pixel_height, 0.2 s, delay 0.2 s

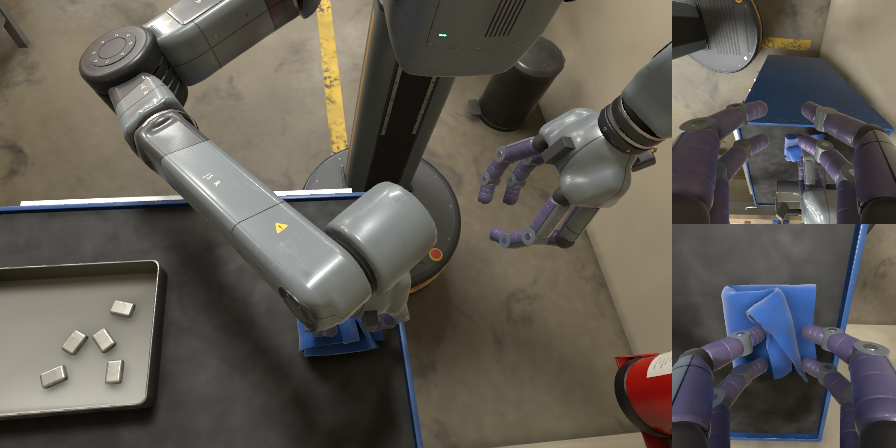R 65 621 167, -1 100 0, 99 1 13, 42, tips 22 -31 176, 22 31 176, -22 31 176, -22 -31 176. L 270 507 275, -25 97 -3, 12 0 -99, 39, tips 22 29 176, 22 -29 176, -22 -28 176, -22 28 176. Camera 666, 6 89 44, 100 -7 0

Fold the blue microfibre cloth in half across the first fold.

R355309046501500496501t500499500i500500500m500500500r500500500 L506213159t500501499i500499500m500501500r500499500
